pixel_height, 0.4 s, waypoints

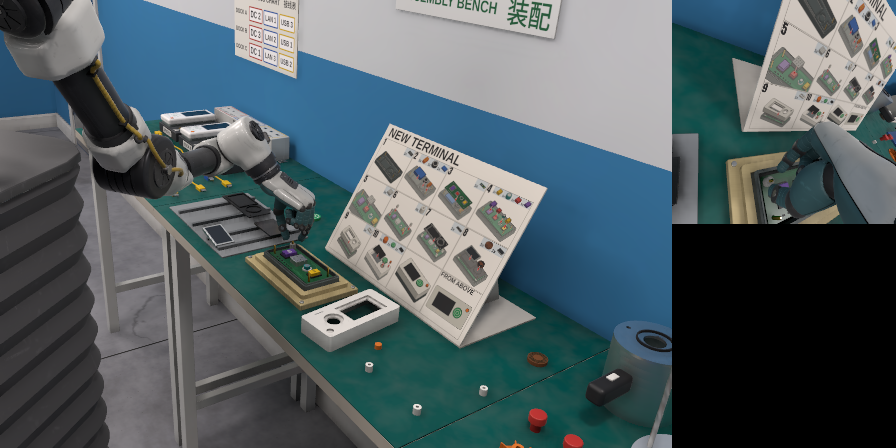R -55 565 1203, -1 100 0, 99 1 -10, 8, tips 15 30 125, 15 61 126, 7 44 67, -10 41 60, -21 40 55. Base. Camera 625, 2 41 91, 100 -5 0

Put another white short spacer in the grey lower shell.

R321259073500512500501i500503500m499499506r500499505l500499504 B500500500
